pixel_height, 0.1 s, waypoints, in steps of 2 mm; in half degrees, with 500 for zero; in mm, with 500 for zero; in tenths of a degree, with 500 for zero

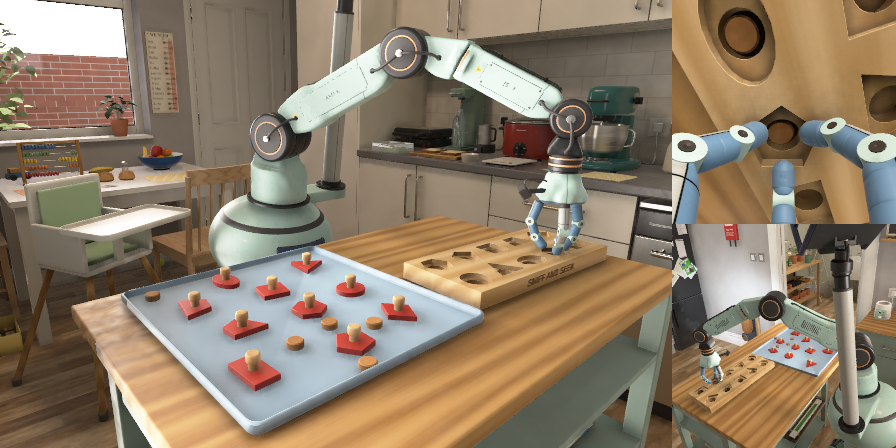R 445 294 924, 0 100 0, 22 0 98, 29, tips 0 -23 146, 20 11 146, -20 11 146. Base. Camera 1224, 0 26 97, 100 0 0

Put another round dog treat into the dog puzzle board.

R555236472500500500501t500500500i500500500m500500500 B500500500
